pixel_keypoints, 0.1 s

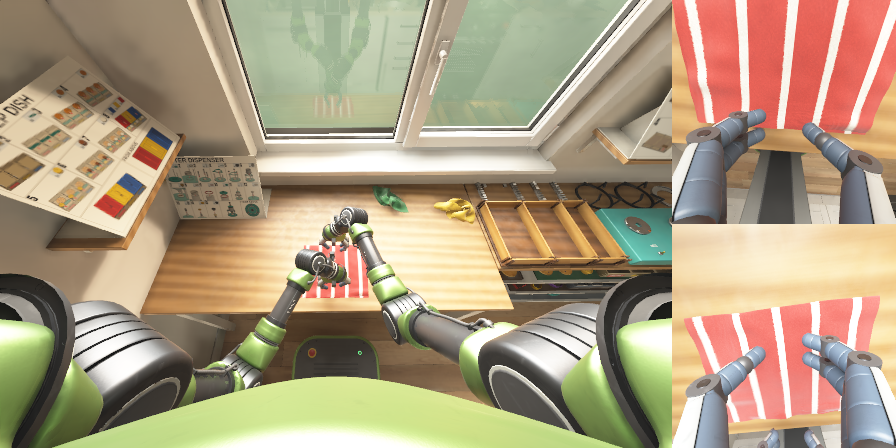R -5 98 954, 2 53 85, 100 0 -2, 40, tips 0 -29 146, 12 28 146, -12 28 146. L -9 234 868, -2 53 85, 100 1 1, 40, tips 0 29 145, 12 -28 147, -12 -28 146. Base. Head 0 58. Camera 1708, 0 -53 -85

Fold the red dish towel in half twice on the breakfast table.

R497512504490533504506533504t500500500i500500500m500500500 L497574504502588503490588503t500500500i500500500m500500500 B500500500
